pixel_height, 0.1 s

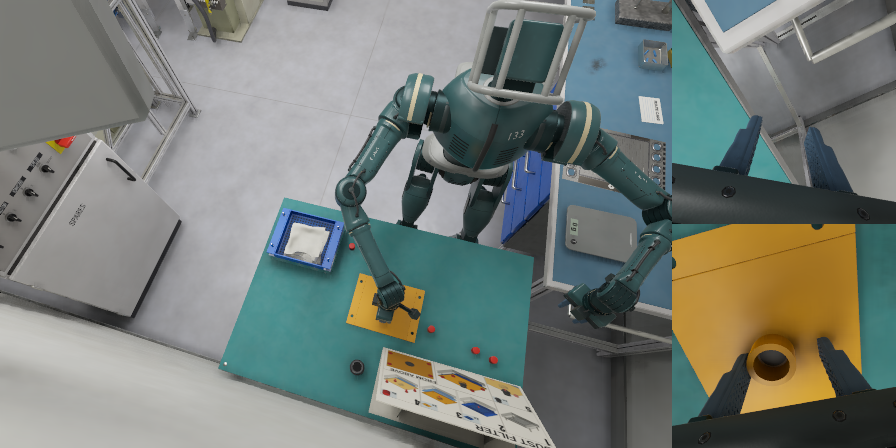R 97 1229 235, 0 100 0, -28 0 -96, 66. L 627 1136 203, -1 100 1, 56 1 -83, 44. Base. Camera 1251, -5 91 40, 100 5 0

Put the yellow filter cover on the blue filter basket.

R385306022500500500499 L569311115 B500500500
